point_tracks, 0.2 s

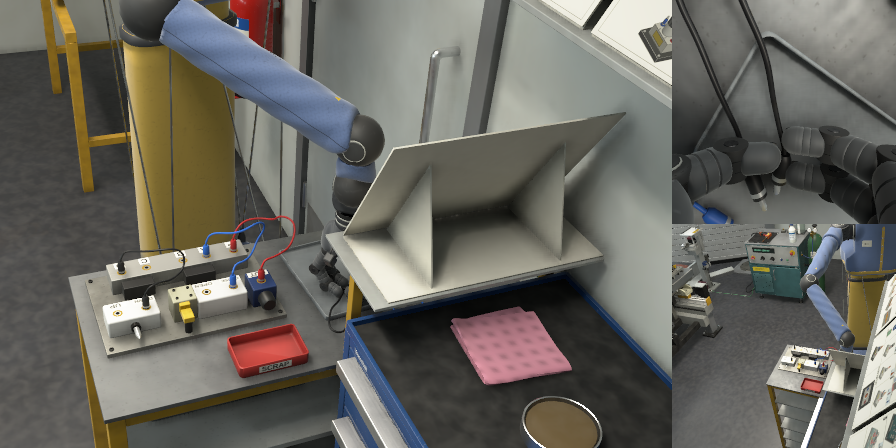R 17 137 1749, -6 78 63, -83 -38 40, 2, tips 0 -14 157, 15 8 157, -15 12 158. Base. Camera 1116, 6 -82 -57
0: (347.6, 245.9, 1.674)
1: (348.0, 294.1, 1.744)
2: (338.9, 289.6, 1.753)
3: (0.000, -0.014, 0.157)
4: (0.015, 0.008, 0.157)
5: (-0.015, 0.012, 0.158)
base: (0.000, 0.000, 0.000)

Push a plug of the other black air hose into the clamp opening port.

0: (347.3, 239.0, 1.668)
1: (347.3, 287.6, 1.739)
2: (338.8, 283.4, 1.746)
3: (0.000, -0.004, 0.152)
4: (0.015, 0.003, 0.155)
5: (-0.015, 0.003, 0.155)
